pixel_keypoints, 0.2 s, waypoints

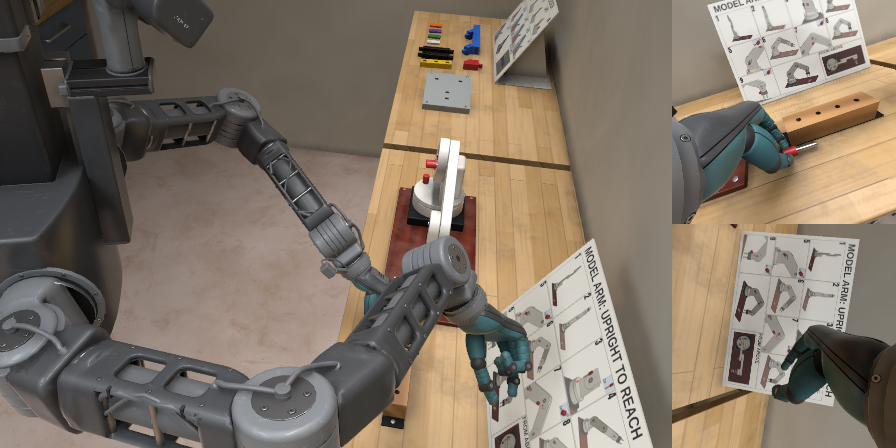R 244 245 933, 16 98 -8, 80 -8 59, 15, tips 15 26 124, 15 68 125, 6 43 74, -10 40 66. L 97 219 1260, 1 95 31, -99 -4 14, 1, tips 15 -36 124, 16 -61 125, 7 -44 63, -10 -42 56. Base. Camera 978, 3 -78 -63

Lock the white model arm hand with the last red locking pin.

R649626501655751500672742502t500499500i500500500m500500500r500500500 L543568504538651504545652504t501495498i500503499m500500500r499499500 B500500500
